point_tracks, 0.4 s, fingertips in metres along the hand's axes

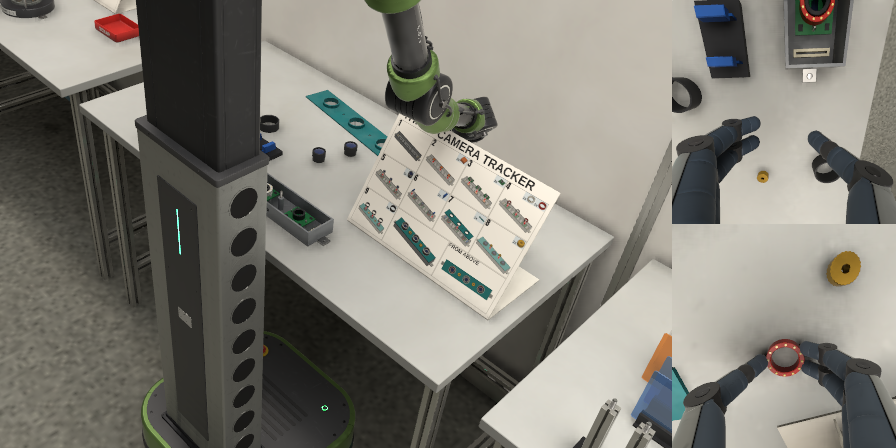R 277 -117 1919, -7 77 64, 50 58 -65, 35, tips 0 -26 145, 12 25 146, -12 26 147. L -327 -293 1930, -8 77 63, -79 34 -51, 52, tips 0 35 145, 12 -34 146, -12 -34 147. Base. Camera 1123, 8 -77 -63
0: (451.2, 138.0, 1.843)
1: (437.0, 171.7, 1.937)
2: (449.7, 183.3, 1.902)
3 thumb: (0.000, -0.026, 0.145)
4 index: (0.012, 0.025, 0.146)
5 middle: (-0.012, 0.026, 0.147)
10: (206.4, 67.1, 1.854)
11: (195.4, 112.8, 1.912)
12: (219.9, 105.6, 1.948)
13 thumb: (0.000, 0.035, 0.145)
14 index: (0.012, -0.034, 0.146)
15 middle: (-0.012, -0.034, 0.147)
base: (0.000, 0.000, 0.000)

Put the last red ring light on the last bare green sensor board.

0: (451.7, 128.6, 1.826)
1: (438.7, 164.8, 1.915)
2: (448.6, 173.0, 1.889)
3 thumb: (0.000, -0.020, 0.144)
4 index: (0.012, 0.020, 0.145)
5 middle: (-0.012, 0.020, 0.146)
10: (206.8, 67.0, 1.855)
11: (195.7, 112.7, 1.912)
12: (220.2, 105.5, 1.949)
13 thumb: (0.000, 0.035, 0.146)
14 index: (0.012, -0.034, 0.147)
